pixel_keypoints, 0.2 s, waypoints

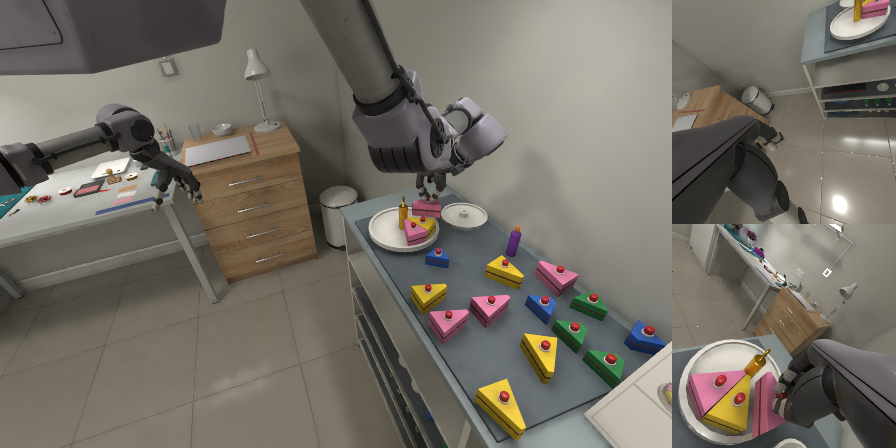R 255 -74 870, 9 77 64, -70 -41 59, 5, tips 15 38 124, 21 57 125, 5 59 125, -12 43 56, -28 40 51. L -409 -55 826, -9 94 34, -52 25 -82, 96, tips 15 12 123, 26 -105 124, 5 -106 125, -16 -106 122, -40 -102 103. Base. Camera 604, -11 -81 -58

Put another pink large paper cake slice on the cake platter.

R594409508593468512587465506t501510497i500496499m500494497r500500500l500499501 L339397500
